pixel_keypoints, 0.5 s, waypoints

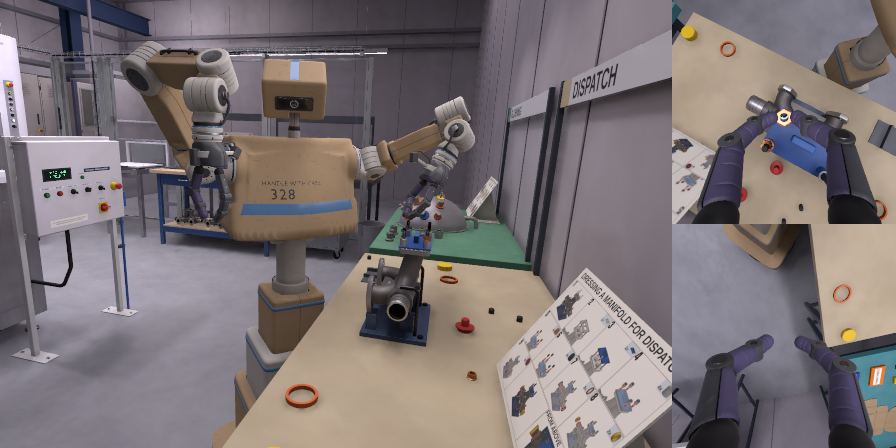R -259 -20 834, -3 98 22, 84 15 -52, 24, tips 0 -20 145, 0 20 146. L 192 -28 1052, -54 84 5, -25 -22 94, 13, tips 0 15 146, 0 -14 147. Base. Camera 523, 4 -98 -22

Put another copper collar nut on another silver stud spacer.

R372396500366482502383486498t500500500i500500500 L594439504568496497570498509t500496498i500506498 B500500500
